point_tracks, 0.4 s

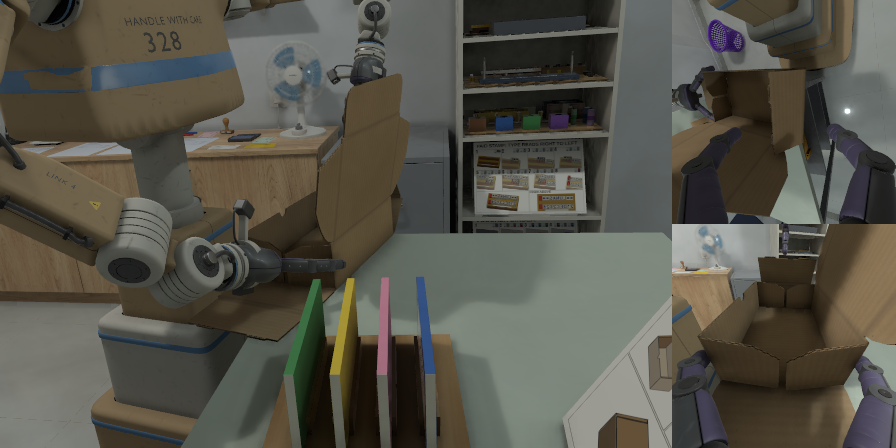R -72 52 851, 43 -2 90, 90 9 -43, 126, tips 0 -88 137, 0 86 139. L 46 -168 1063, -12 99 -9, 41 13 90, 100, tips 0 59 146, 0 -58 147. Base. Camera 1169, -7 -94 -33
0: (242.9, 263.3, 0.743)
1: (248.9, 251.4, 0.883)
2: (331.0, 262.1, 0.820)
3: (0.000, -0.088, 0.137)
4: (0.000, 0.086, 0.139)
10: (366.3, 75.1, 1.074)
11: (370.1, 143.6, 1.117)
12: (346.7, 126.4, 1.009)
13: (0.000, 0.059, 0.146)
14: (0.000, -0.058, 0.147)
base: (0.000, 0.000, 0.000)

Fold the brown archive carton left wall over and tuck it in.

0: (239.4, 267.6, 0.732)
1: (246.2, 254.9, 0.871)
2: (329.2, 265.8, 0.808)
3: (0.000, -0.082, 0.140)
4: (0.000, 0.077, 0.143)
10: (367.8, 75.0, 1.077)
11: (370.5, 143.6, 1.118)
12: (347.3, 125.0, 1.010)
13: (0.000, 0.059, 0.145)
